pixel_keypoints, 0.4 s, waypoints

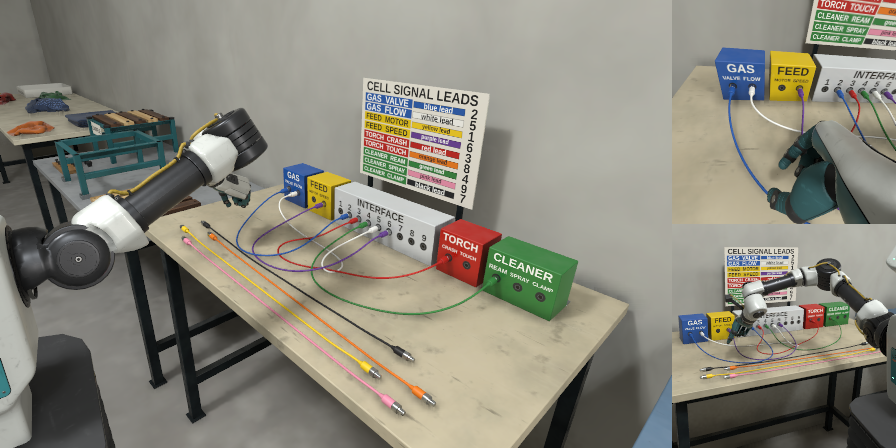R -295 -63 1289, -18 60 78, 94 -12 31, 13, tips 15 27 124, 15 67 125, 7 43 74, -10 40 66, -21 39 59. Base. Camera 587, 1 -91 -42

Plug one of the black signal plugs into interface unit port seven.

R385430513373474500385469511t500500500i500499500m500500500r500500500l500500500 B500500500
